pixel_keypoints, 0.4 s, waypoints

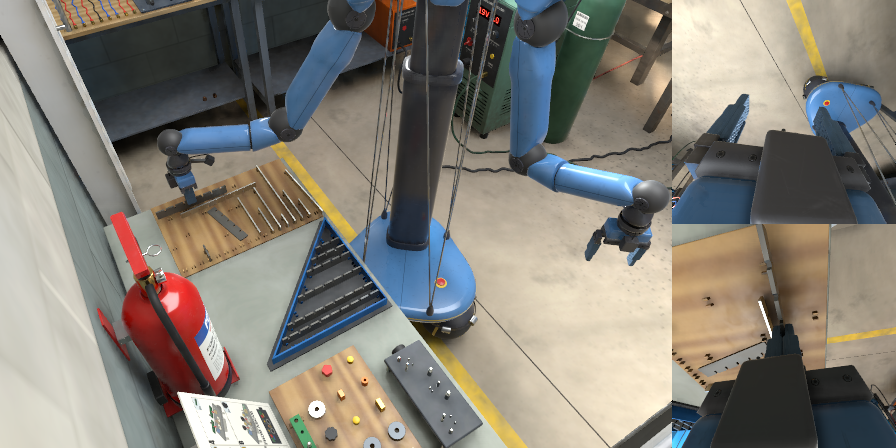R -451 -79 1541, 1 65 76, -50 -65 57, 5. L 709 85 1287, 2 65 76, -99 -12 12, 94. Base. Camera 1154, -2 -65 -76

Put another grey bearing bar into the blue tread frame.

R343406485353453487351448483 L791503500 B500500501
